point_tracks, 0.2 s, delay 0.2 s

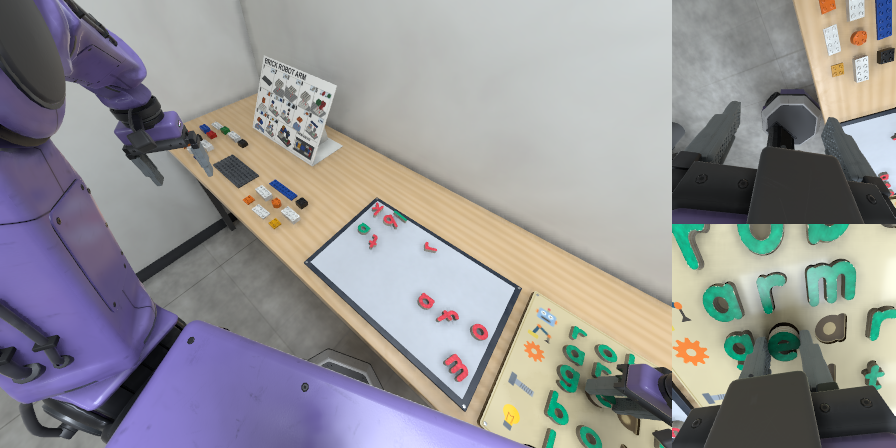R 551 349 455, 0 59 81, 73 55 -40, 35. L -337 -112 495, 0 59 81, 96 -23 17, 94. Base. Camera 603, 0 -59 -81
0: (679.9, 397.7, 0.358)
1: (590.1, 383.7, 0.466)
2: (623.2, 407.1, 0.444)
10: (145.2, 120.3, 0.398)
11: (209.6, 167.4, 0.505)
12: (154.3, 177.4, 0.485)
base: (0.000, 0.000, 0.000)

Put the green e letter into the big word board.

0: (678.6, 397.6, 0.359)
1: (590.2, 384.2, 0.466)
2: (621.8, 406.4, 0.445)
10: (145.3, 120.3, 0.398)
11: (209.6, 167.4, 0.505)
12: (154.3, 177.4, 0.486)
